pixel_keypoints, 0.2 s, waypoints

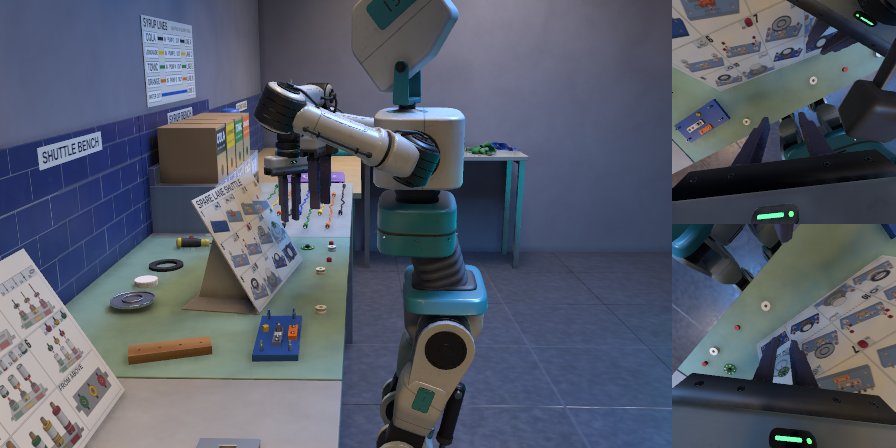R -124 -21 1751, 0 97 24, -82 14 -55, 22. L -39 -56 1608, 1 97 24, 37 -23 90, 54. Base. Camera 565, -1 -97 -24

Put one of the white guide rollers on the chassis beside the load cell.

R455419512 L483405511488471508479478514 B500500500
